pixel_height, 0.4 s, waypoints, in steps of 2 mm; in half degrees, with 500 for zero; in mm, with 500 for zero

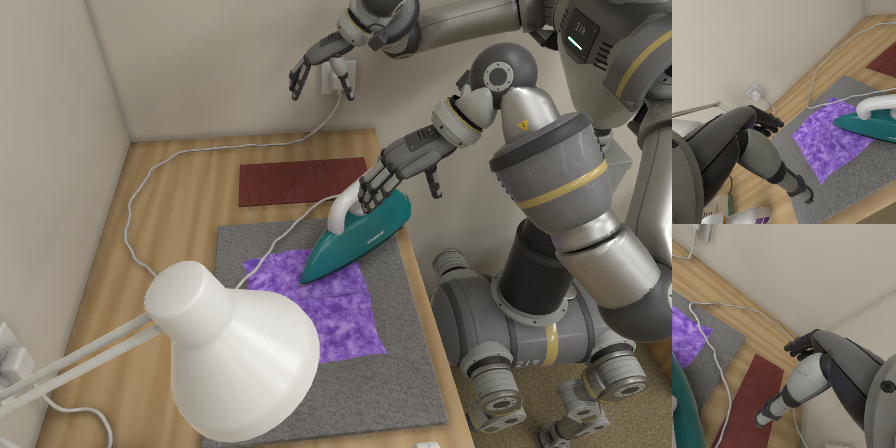R -20 457 824, 0 100 0, -100 0 5, 81, tips 13 -10 103, 18 89 104, 3 89 105, -11 90 102, -24 88 86. L 93 446 531, 0 100 0, 99 0 12, 81, tips 13 10 103, 18 -89 104, 3 -89 105, -11 -90 102, -24 -88 86. Camera 1633, 1 69 73, 100 -1 0

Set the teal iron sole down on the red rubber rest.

R345141569500553500500 L400194594
